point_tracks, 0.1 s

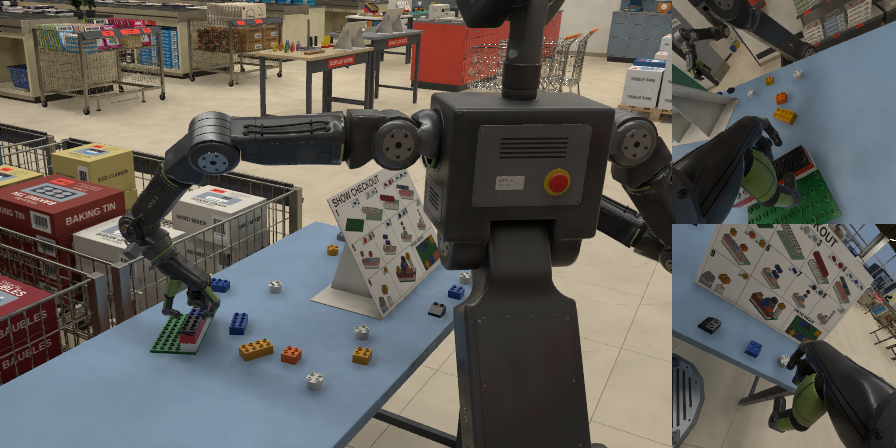R 398 88 1644, -2 94 35, -79 -23 57, 26, tips 16 18 106, 16 76 108, 6 43 74, -10 40 67, -21 39 60. L -298 198 1407, -2 97 24, -100 -3 5, 27, tips 17 -17 108, 17 -75 108, 6 -44 65, -10 -42 58, -22 -41 52. Base. Camera 748, 2 -94 -35
0: (505.3, 212.5, 1.602)
1: (508.8, 261.9, 1.631)
2: (491.1, 256.9, 1.657)
3: (0.016, 0.018, 0.106)
4: (0.016, 0.076, 0.108)
5: (0.006, 0.043, 0.074)
6: (-0.010, 0.040, 0.067)
7: (-0.021, 0.039, 0.060)
10: (188.7, 263.1, 1.378)
11: (179.3, 318.2, 1.408)
12: (201.7, 319.1, 1.406)
13: (0.017, -0.017, 0.108)
14: (0.017, -0.075, 0.108)
15: (0.006, -0.044, 0.065)
16: (-0.010, -0.042, 0.058)
17: (-0.022, -0.041, 0.052)
base: (0.000, 0.000, 0.000)

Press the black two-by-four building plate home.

0: (505.3, 212.5, 1.602)
1: (508.9, 262.0, 1.630)
2: (491.0, 256.9, 1.657)
3: (0.017, 0.018, 0.106)
6: (-0.010, 0.040, 0.066)
7: (-0.022, 0.039, 0.059)
10: (187.1, 256.1, 1.363)
11: (178.8, 309.5, 1.404)
12: (201.5, 310.6, 1.402)
13: (0.017, -0.017, 0.107)
14: (0.016, -0.076, 0.107)
15: (0.006, -0.044, 0.071)
16: (-0.010, -0.041, 0.061)
17: (-0.021, -0.039, 0.057)
